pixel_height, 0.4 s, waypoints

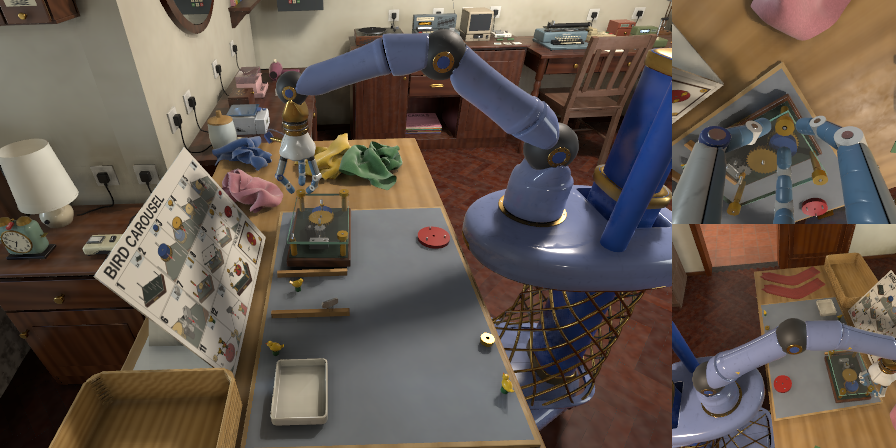R -106 533 915, 0 100 0, 89 1 46, 34, tips 0 -25 146, 22 12 146, -22 13 146. Base. Camera 648, -2 58 81, 100 3 0

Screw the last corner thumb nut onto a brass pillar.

R311187125501444500501t500501500i501501500m500500500 B500500500
